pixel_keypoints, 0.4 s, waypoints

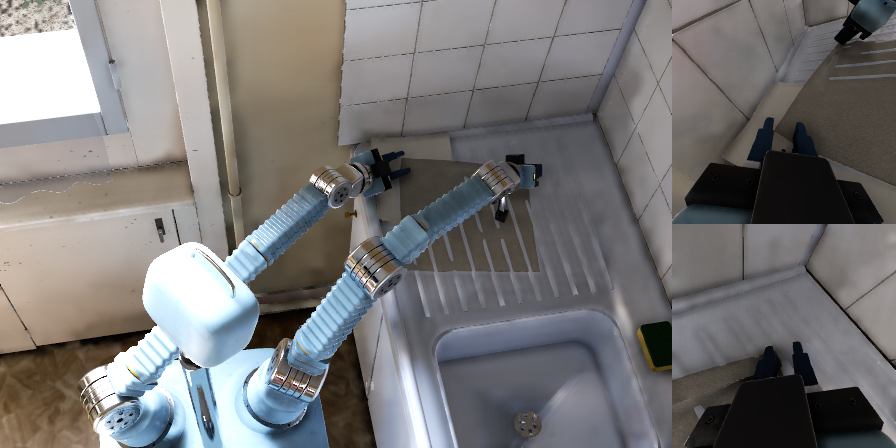R 446 -123 2194, 53 -16 83, 85 8 -53, 26. L 147 -138 2191, 71 -26 65, 35 94 -1, 30. Camera 2672, 3 -51 -86

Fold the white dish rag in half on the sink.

R681433468689420470709424471 L522438472564437471557406473
